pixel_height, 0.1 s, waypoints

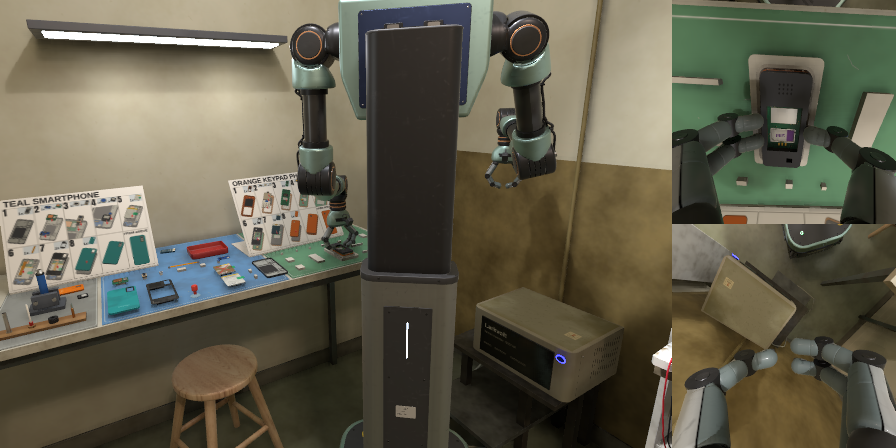R 573 280 1381, 0 100 0, -93 0 37, 13, tips 0 -15 130, 12 14 130, -12 15 131. L 0 488 1393, 2 100 2, -87 3 -50, 38, tips 0 28 129, 12 -28 130, -12 -28 131. Base. Camera 511, -1 27 96, 100 3 0

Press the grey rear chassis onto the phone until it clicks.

R502187230500499500501t500500500i500500500m500500500 L339248020501501500485t500498499i500501500m500503499 B500500500
